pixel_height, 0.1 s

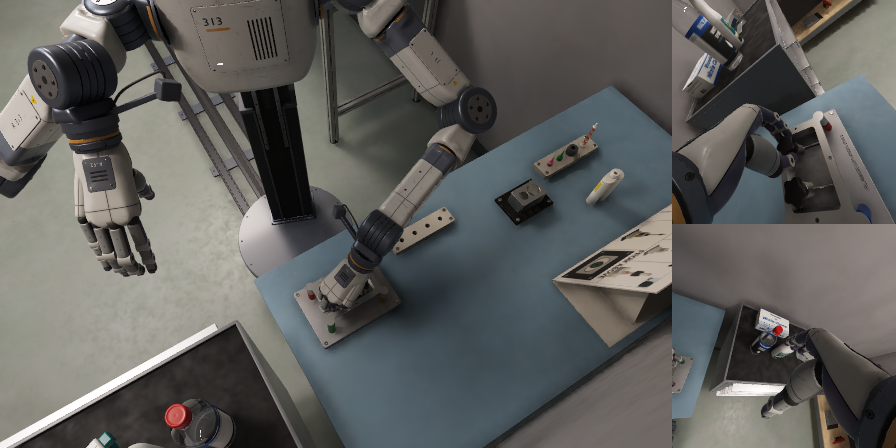R -288 605 322, 0 100 0, 15 0 -99, 96, tips 15 -12 123, 21 106 124, 4 106 125, -13 107 122, -28 104 102. L -33 1050 379, 1 100 0, 76 0 66, 24, tips 16 -28 124, 24 -67 125, 6 -67 125, -10 -43 56, -22 -42 51. Base. Camera 1156, -3 88 47, 100 4 0

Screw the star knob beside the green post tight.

R146228551500500500500 L337296105500540500485t500479493i499510497m500509496r500500500l500500500 B500500500
